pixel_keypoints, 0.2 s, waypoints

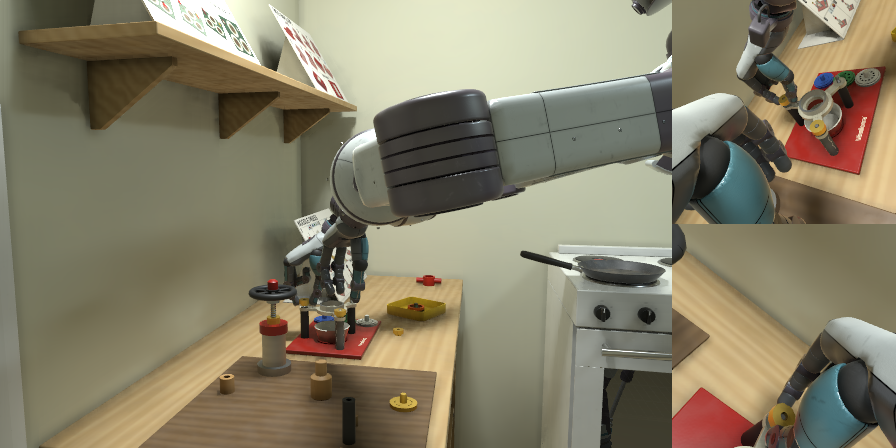R -78 183 1369, 1 99 14, -99 -1 15, 9, tips 22 37 153, 23 78 155, 9 55 79. L 20 134 1138, 1 99 12, 52 10 -85, 49, tips 21 -23 153, 30 -93 155, 6 -93 154. Base. Camera 457, -1 -99 -12

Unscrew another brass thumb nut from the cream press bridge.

R468538502472608503464609497t500511497i502486495m500500500 L508509500519601497499590502t500500500i500501500m500501500 B500500500
